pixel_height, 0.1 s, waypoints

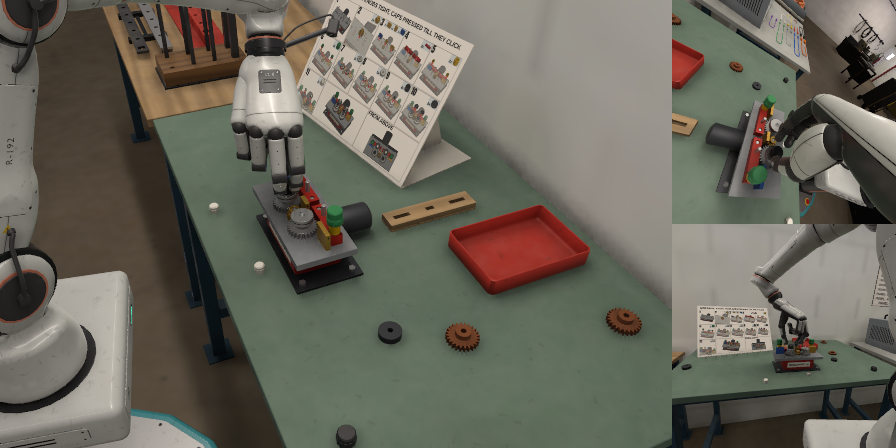R -83 619 884, -1 100 1, 11 1 -99, 27, tips 21 42 177, 34 91 178, 8 91 178, -14 57 94, -30 55 85. Base. Camera 755, 0 64 77, 100 0 0

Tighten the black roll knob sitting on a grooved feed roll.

R285173137499472499501t500500500i500500501m500500500l501500500 B500500500
